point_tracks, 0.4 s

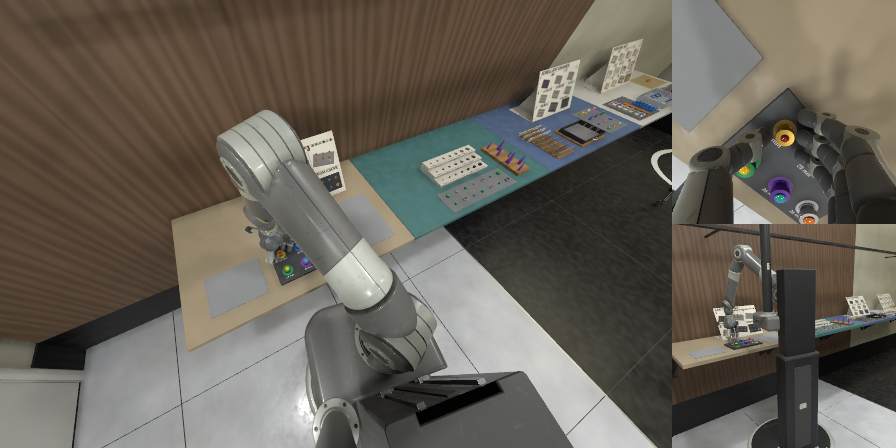R -233 117 929, 1 57 82, 28 -79 54, 32, tips 0 -29 176, 30 26 178, 0 27 178, -30 27 178. Base. Camera 871, 0 -57 -82
0: (272.1, 236.0, 0.831)
1: (276.3, 256.6, 0.915)
2: (281.5, 245.8, 0.943)
3: (0.000, -0.029, 0.176)
4: (0.030, 0.026, 0.178)
5: (0.000, 0.027, 0.178)
6: (-0.030, 0.027, 0.178)
base: (0.000, 0.000, 0.000)

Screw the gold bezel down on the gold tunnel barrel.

0: (272.5, 235.9, 0.830)
1: (282.3, 255.5, 0.917)
2: (276.2, 246.6, 0.941)
5: (0.000, 0.027, 0.179)
6: (-0.030, 0.026, 0.178)
